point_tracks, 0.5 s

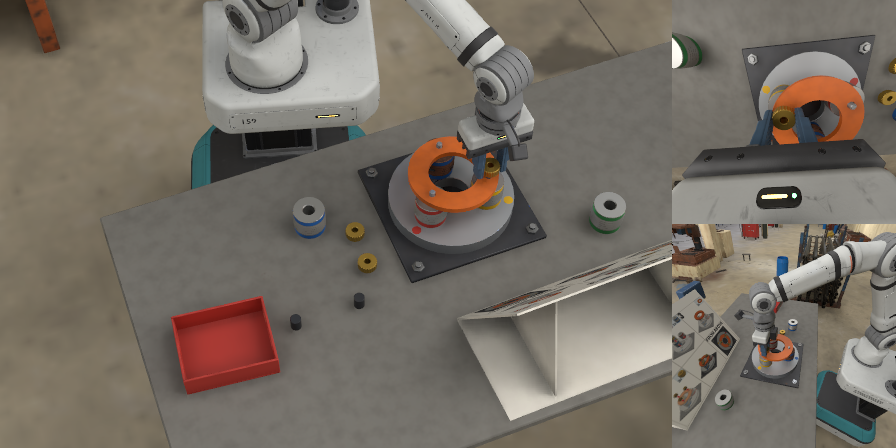R 254 -94 1807, 3 56 83, -94 30 -18, 30. Camera 1559, -2 -56 -83
0: (495.9, 119.2, 1.708)
1: (502.8, 161.3, 1.811)
2: (475.1, 170.2, 1.803)

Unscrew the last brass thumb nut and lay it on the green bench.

0: (492.3, 109.7, 1.689)
1: (491.3, 155.6, 1.790)
2: (480.0, 159.1, 1.787)
